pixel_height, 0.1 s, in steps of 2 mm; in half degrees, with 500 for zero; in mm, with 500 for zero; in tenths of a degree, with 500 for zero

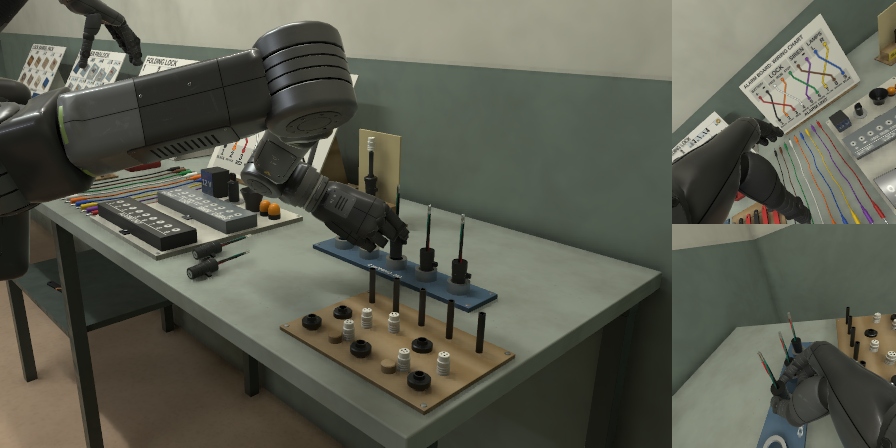R 93 327 922, 60 62 50, 64 0 -77, 9, tips 15 30 124, 15 62 125, 7 45 63, -10 42 56, -22 42 51. L -467 93 1321, 0 100 0, -74 0 -68, 96, tips 15 12 123, 21 -106 124, 4 -106 125, -13 -107 122, -28 -104 102. Base. Camera 1197, 0 32 95, 100 0 0

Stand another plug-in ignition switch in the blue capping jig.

R394235431500500500491t501509498i501491497m500500500r500500500l501499500 L110060552 B500500500
